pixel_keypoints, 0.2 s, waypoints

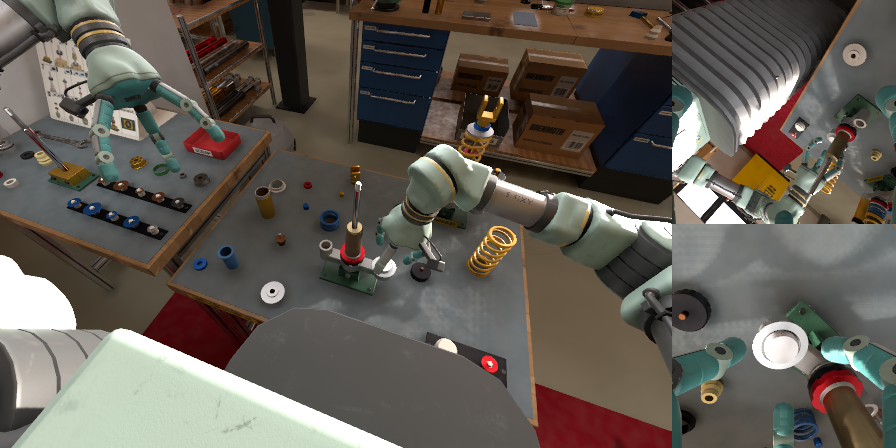R 117 70 605, -17 60 78, -98 -21 -5, 65, tips 0 -41 146, 35 20 147, -35 20 146. L -252 -102 418, 41 88 24, -45 -3 89, 142, tips 0 82 147, 71 -41 147, -71 -41 147. Base. Head 19 51. Camera 1367, 0 -63 -78

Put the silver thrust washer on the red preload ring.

R598491483580548491543530461t500500500i500500500m500500500 L287279500338411500327381501 B500500500 E499500
